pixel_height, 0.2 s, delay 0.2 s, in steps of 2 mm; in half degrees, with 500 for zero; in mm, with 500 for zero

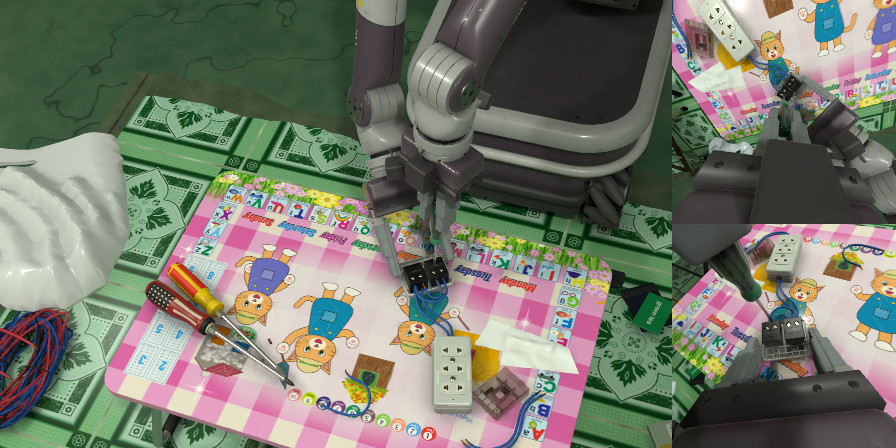R 39 1153 844, 23 65 -72, -95 1 -30, 67. L 61 1030 826, -4 100 -5, -67 1 74, 18. Camera 1429, -5 78 62, 100 7 0

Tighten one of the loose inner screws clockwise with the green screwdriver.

R420258138500500500488 L437213199504399506482
